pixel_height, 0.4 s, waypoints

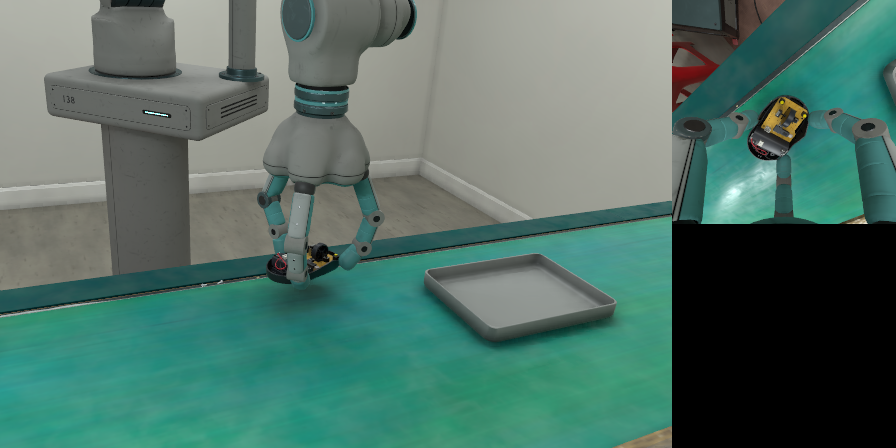R -4 336 679, 0 100 0, 74 0 -67, 72, tips 0 -47 179, 39 23 179, -39 22 178. Camera 388, 3 39 92, 100 -8 0

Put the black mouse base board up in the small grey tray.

R341251062499494499485t500508499i496494499m503496499
